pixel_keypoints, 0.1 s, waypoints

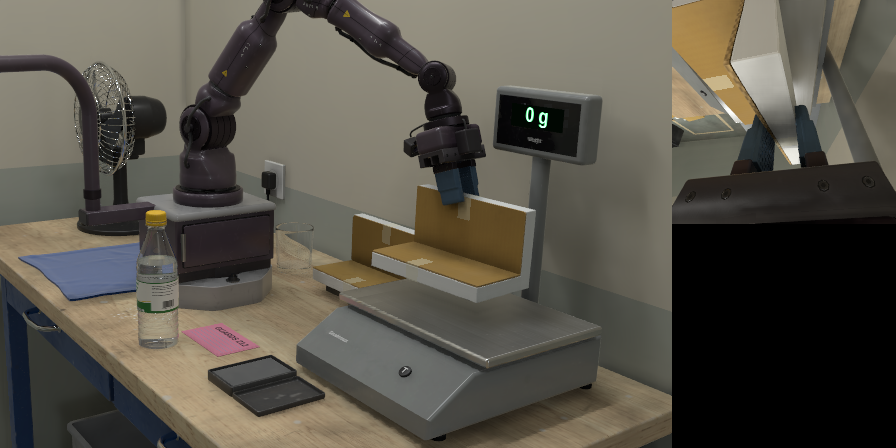R 190 -45 1319, 19 98 -2, 76 -13 64, 24. Camera 521, 3 -97 -24

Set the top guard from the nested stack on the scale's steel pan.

R622368478630486479645483475
